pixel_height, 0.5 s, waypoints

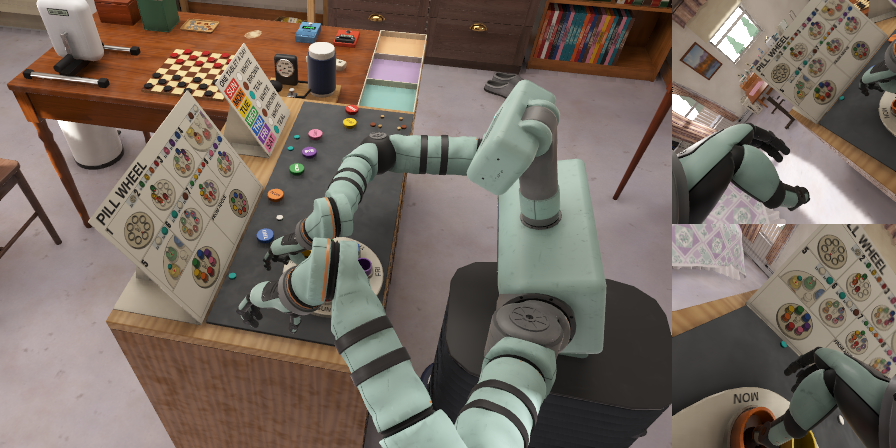R -96 841 681, 0 100 0, -96 0 29, 48, tips 11 -3 103, 12 81 105, 5 36 62. L -88 671 444, 0 100 0, 96 0 -29, 45, tips 13 -11 105, 18 -69 106, 3 -68 105. Camera 881, 1 72 70, 100 -1 0

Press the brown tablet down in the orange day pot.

R283266055501500501499t501501500i500500500m500500499 L273321209500500500501t500501500i500500500m500500501
